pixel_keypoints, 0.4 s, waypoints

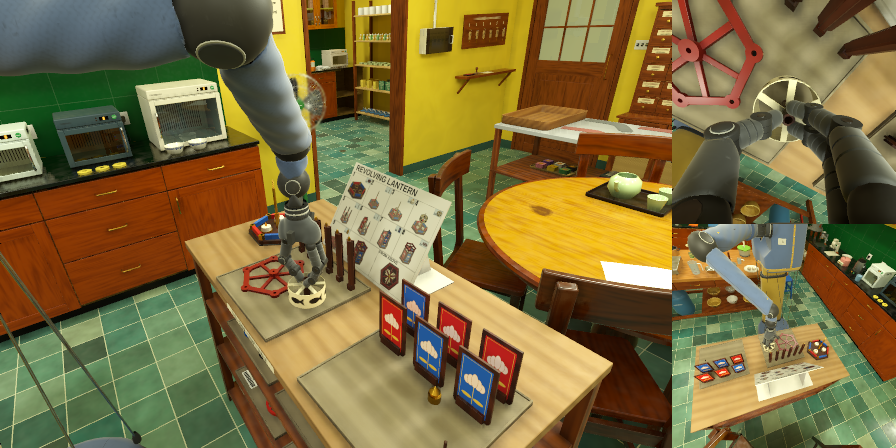R -84 137 1037, 6 89 45, 92 13 -37, 4, tips 0 -13 175, 15 12 177, -15 15 177. Base. Camera 679, -5 -89 -45

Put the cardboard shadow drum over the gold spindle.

R458468494459530493465531495t500502499i500499500m500496499 B500500500
